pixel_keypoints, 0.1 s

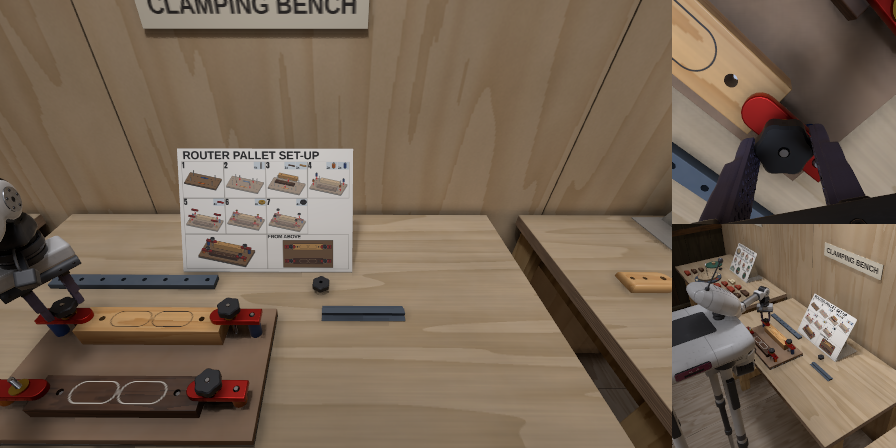R -504 150 595, 0 80 60, -55 50 -67, 39. Base. Head 0 37. Camera 581, 0 -80 -60

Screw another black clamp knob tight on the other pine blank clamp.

R190546501251598512202641490 E500500
